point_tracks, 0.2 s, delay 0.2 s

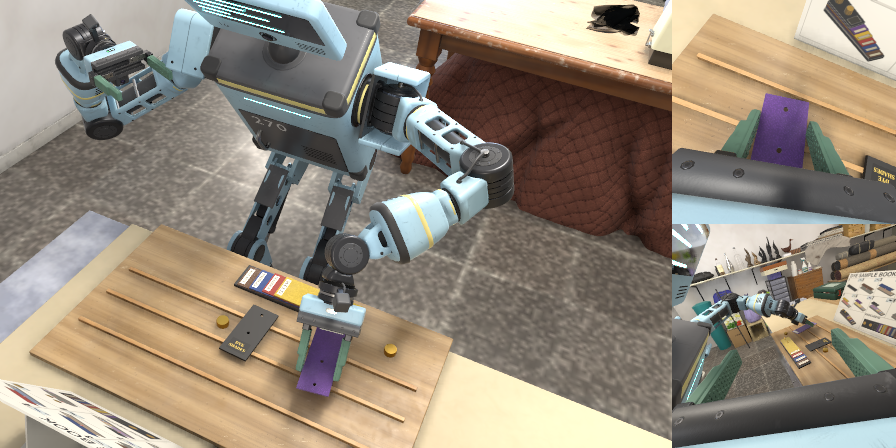R -394 -286 1232, 73 55 -41, -68 48 -56, 110. L -30 254 1065, -23 97 0, -96 -23 13, 57. Camera 1723, 8 -74 -67
0: (107.7, 56.9, 1.282)
1: (168.1, 71.7, 1.269)
2: (113.5, 93.9, 1.196)
10: (333.9, 301.1, 1.066)
11: (297.2, 361.8, 1.070)
12: (339.1, 373.2, 1.060)

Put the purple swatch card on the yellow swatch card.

0: (107.9, 56.8, 1.282)
1: (168.2, 71.7, 1.269)
2: (113.5, 93.9, 1.196)
10: (324.5, 279.6, 1.075)
11: (304.3, 347.2, 1.071)
12: (341.8, 347.2, 1.078)
